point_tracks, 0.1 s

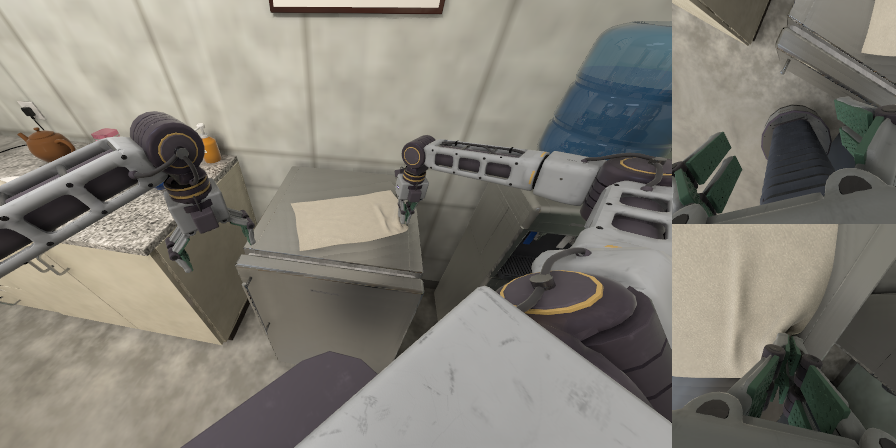R 229 -29 823, 0 73 69, 100 -4 3, 2. L -240 54 507, 0 73 68, 82 -39 42, 112. Camera 573, 0 -73 -68
0: (410.4, 184.7, 0.740)
1: (399.8, 214.6, 0.822)
2: (406.2, 214.4, 0.823)
10: (196.9, 203.2, 0.425)
11: (249.7, 235.9, 0.535)
12: (184.6, 263.6, 0.479)

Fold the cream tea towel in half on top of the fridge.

0: (401.2, 182.6, 0.747)
1: (391.8, 212.2, 0.830)
2: (397.8, 212.6, 0.828)
10: (196.3, 203.4, 0.425)
11: (249.4, 235.9, 0.534)
12: (184.2, 263.8, 0.478)
